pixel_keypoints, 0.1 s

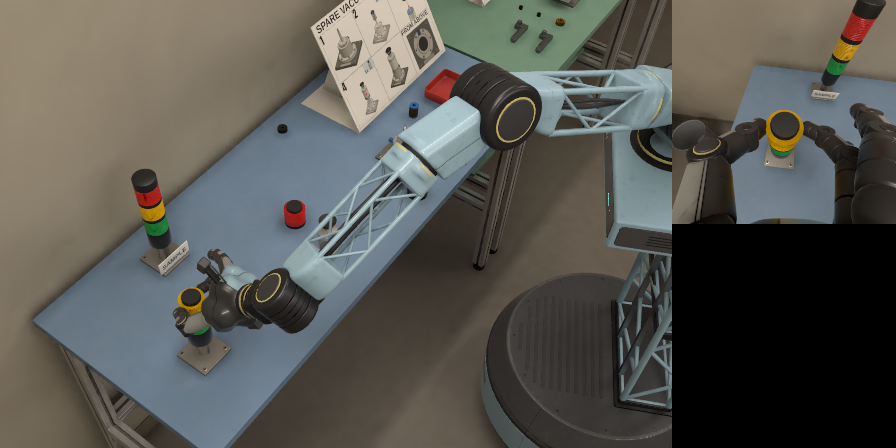R -266 144 1507, -66 7 74, 53 -66 53, 42, tips 0 -33 175, 30 95 176, 0 32 178, -30 95 177. Camera 1441, 0 -64 -77

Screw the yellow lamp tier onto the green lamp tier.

R388623495348628503366604496t500528490i500501500m500458482r500501500
